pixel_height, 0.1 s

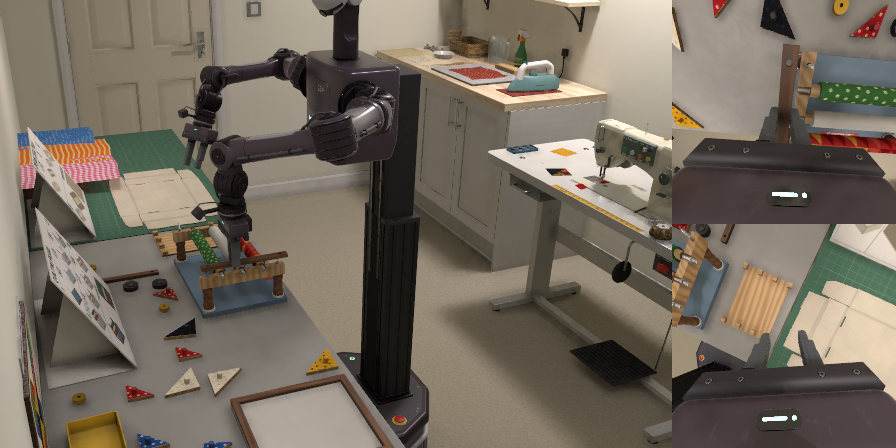R -448 786 2221, -25 91 -34, -79 0 61, 40. L -243 836 1643, 0 100 0, -41 0 91, 17. Base. Camera 997, 1 41 91, 100 -1 0

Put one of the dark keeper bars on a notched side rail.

R192162211 L232255167500500500483 B500500500
